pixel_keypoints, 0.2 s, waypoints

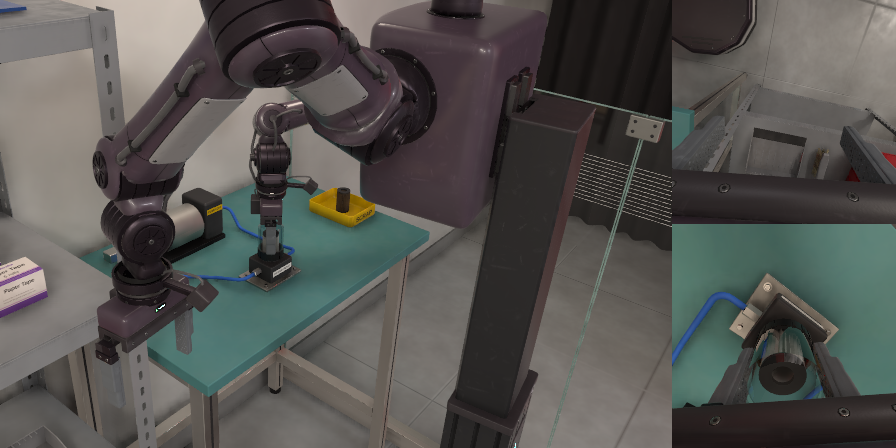R -148 40 1471, -6 88 47, 8 48 -87, 55. L -237 187 834, -6 88 47, -50 39 -78, 110. Base. Camera 831, 6 -88 -47

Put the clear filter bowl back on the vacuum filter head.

R435455501446519493423532508 L309599500278759500350674500 B500500500
